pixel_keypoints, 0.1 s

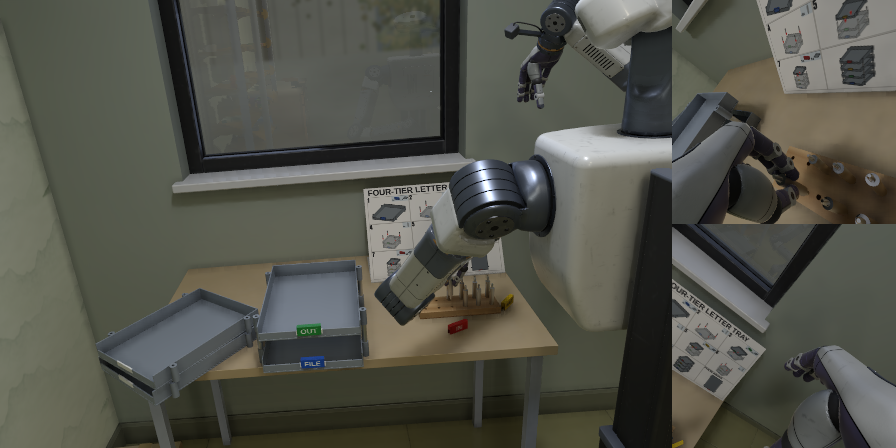R 483 -306 1264, 8 93 36, -3 -36 93, 96, tips 15 -12 123, 21 106 124, 4 106 125, -13 107 122, -28 104 102. L 310 153 1372, 4 92 40, 77 22 -59, 3, tips 15 -36 123, 24 -53 125, 6 -56 125, -10 -40 59, -21 -40 54. Base. Camera 761, -8 -93 -36

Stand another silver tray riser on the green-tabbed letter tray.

R695239500 L605497492605560493600558489t501489496i499505498m500506497r500499498l500499498 B500500500
